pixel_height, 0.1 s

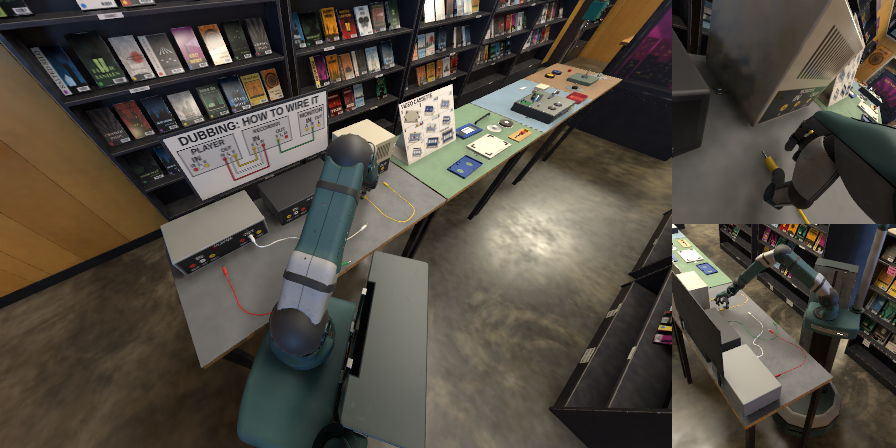R 136 726 758, -12 99 8, 51 -1 86, 19, tips 17 23 107, 17 70 108, 7 44 74. Base. Head -75 52. Camera 750, 0 78 62, 100 0 0

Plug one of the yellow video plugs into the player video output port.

R364193020500500500499t500500500i499501500m500500500 E501500
